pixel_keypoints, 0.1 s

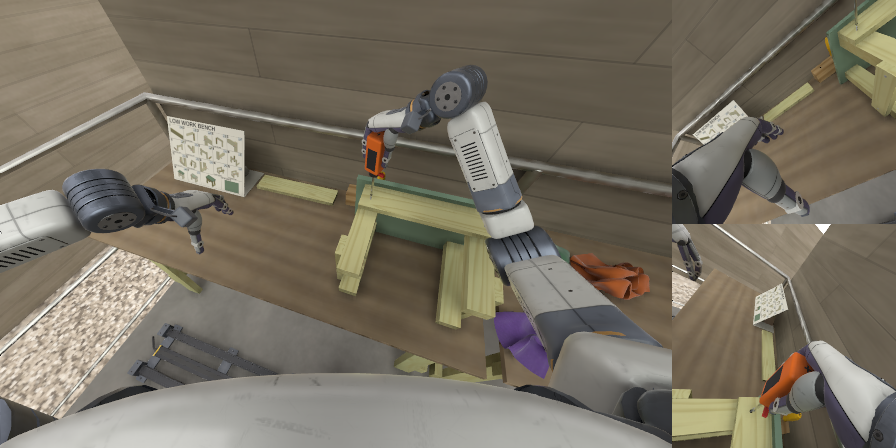R 97 -170 565, -11 55 83, -73 -61 31, 37, tips 11 16 128, 20 69 129, -4 69 135, -10 43 56, -22 42 51. L -292 11 540, 0 62 79, -25 76 -60, 96, tips 15 12 123, 21 -106 124, 4 -107 125, -13 -107 121, -28 -104 102. Base. Head 0 52. Camera 786, 0 -62 -79

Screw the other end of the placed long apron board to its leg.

R551335521543408521530395512t502517499i500492499m503489497r500500500l501499500 L354450504366532507391480499t500501499i500500500m500500500l500500500 B500500500 E499500
